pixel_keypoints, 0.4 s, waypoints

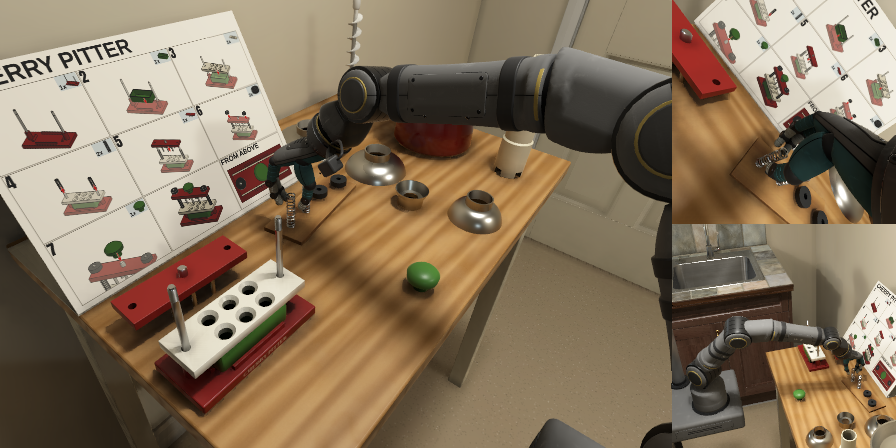R -67 -37 679, -5 78 62, -87 -34 35, 22, tips 13 22 104, 20 57 105, 5 55 105. Base. Camera 456, 5 -78 -62

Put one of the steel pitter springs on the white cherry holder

R454355500463467503447458497t500506500i500492500m500493500 B500500500
